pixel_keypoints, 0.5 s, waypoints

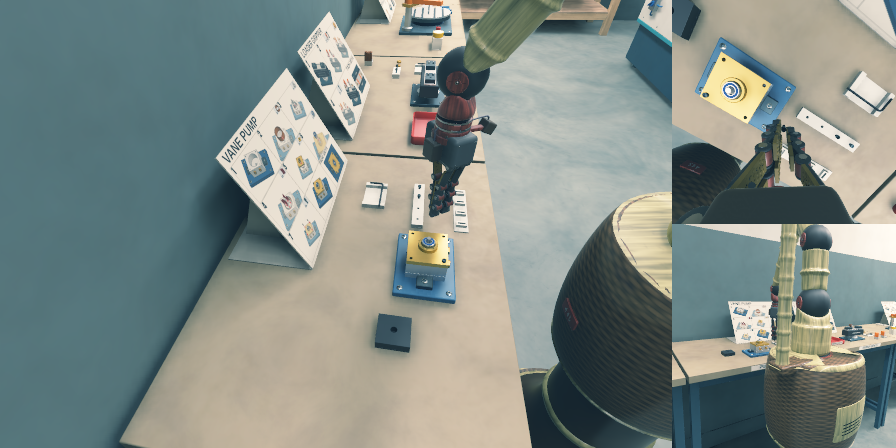R 215 -41 810, 3 73 68, -41 -61 68, 7. Camera 613, -4 -74 -67

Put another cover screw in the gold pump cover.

R622415421615495430608487424
